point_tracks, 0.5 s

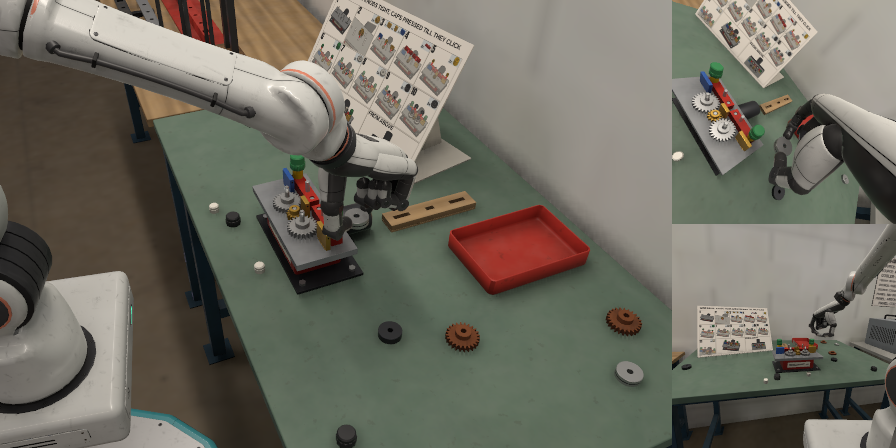R 34 0 960, 2 79 62, 65 -48 59, 15, tips 26 41 154, 26 92 156, 9 64 89, -14 61 79, -32 59 72. Base. Camera 755, 0 -77 -64
0: (357.5, 155.1, 0.886)
1: (350.1, 228.9, 0.950)
2: (364.9, 217.5, 0.971)
3: (0.026, 0.041, 0.154)
4: (0.026, 0.092, 0.156)
5: (0.009, 0.064, 0.089)
6: (-0.014, 0.061, 0.079)
7: (-0.032, 0.059, 0.072)
base: (0.000, 0.000, 0.000)

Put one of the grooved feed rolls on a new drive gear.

0: (303.3, 140.2, 0.926)
1: (302.5, 209.5, 0.995)
2: (310.5, 203.2, 1.007)
3: (0.028, 0.059, 0.148)
4: (0.029, 0.074, 0.147)
6: (-0.015, 0.061, 0.079)
7: (-0.031, 0.059, 0.072)
